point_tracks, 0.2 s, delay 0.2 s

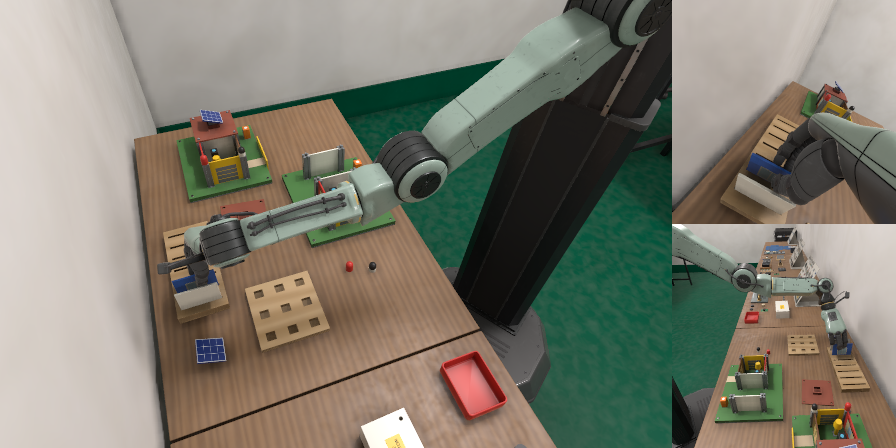R -293 108 954, -22 70 68, -36 -70 61, 12, tips 20 41 148, 31 71 150, 8 71 150, -13 48 80. Base. Camera 1675, 1 -66 -75
0: (199.0, 234.9, 0.873)
1: (199.8, 278.9, 0.944)
2: (197.2, 267.5, 0.964)
3: (0.020, 0.041, 0.148)
4: (0.031, 0.071, 0.150)
5: (0.008, 0.071, 0.150)
6: (-0.013, 0.048, 0.080)
base: (0.000, 0.000, 0.000)

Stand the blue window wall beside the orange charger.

0: (199.1, 234.8, 0.872)
1: (199.5, 277.4, 0.946)
2: (197.6, 268.9, 0.961)
3: (0.020, 0.045, 0.148)
4: (0.031, 0.066, 0.150)
5: (0.008, 0.066, 0.150)
